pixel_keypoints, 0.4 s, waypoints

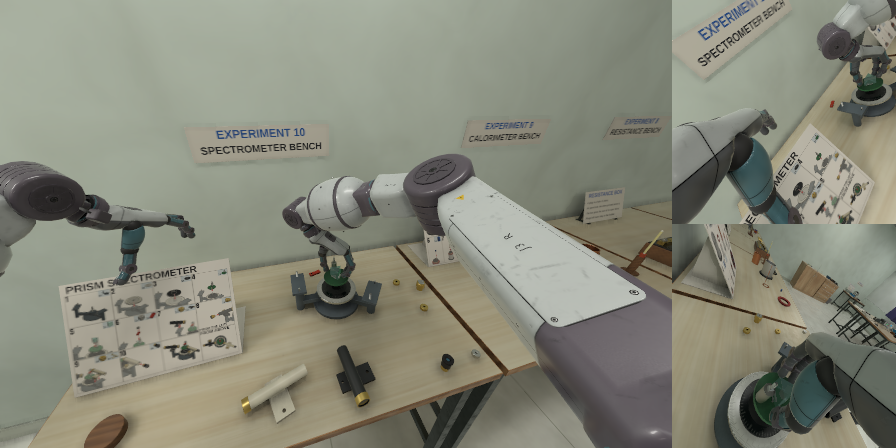R -2 165 817, 0 88 48, 95 14 -26, 50, tips 21 22 153, 34 93 155, 9 93 154. L -446 86 573, 0 87 49, -20 48 -86, 119, tips 22 38 135, 30 -153 136, 5 -155 138. Base. Head -9 29. Camera 1558, 0 -88 -48

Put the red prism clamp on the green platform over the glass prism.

R499502462491544463507549466t500500500i500500500m500500500 Lt500500500m500500500 B500500500 E500500
